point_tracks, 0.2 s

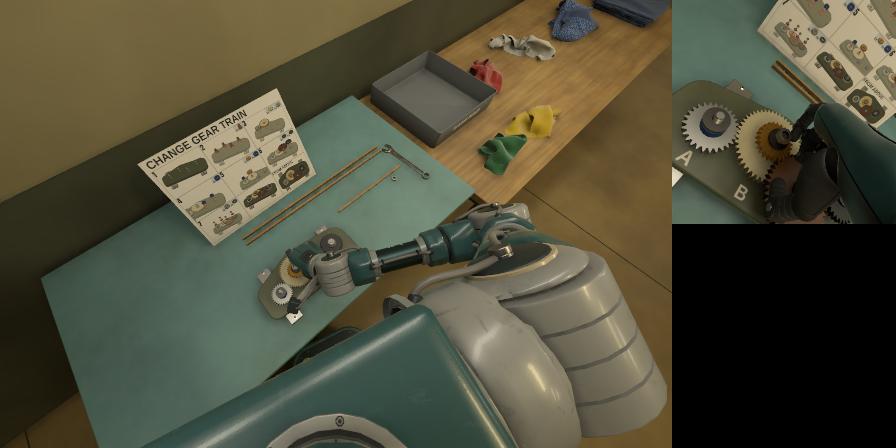R -86 130 721, 0 45 90, -71 -63 31, 29, tips 16 18 107, 16 79 108, 6 44 74, -10 40 66, -22 39 59. Base. Camera 1616, 0 -44 -90
0: (299.0, 255.2, 0.613)
1: (310.2, 275.7, 0.713)
2: (298.3, 263.6, 0.728)
3: (0.016, 0.018, 0.107)
4: (0.016, 0.079, 0.108)
5: (0.006, 0.044, 0.074)
6: (-0.010, 0.040, 0.066)
7: (-0.022, 0.039, 0.059)
base: (0.000, 0.000, 0.000)

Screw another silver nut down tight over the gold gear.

0: (302.2, 258.9, 0.610)
1: (312.7, 278.7, 0.710)
2: (301.3, 267.1, 0.725)
4: (0.017, 0.075, 0.107)
5: (0.006, 0.044, 0.073)
7: (-0.021, 0.039, 0.058)
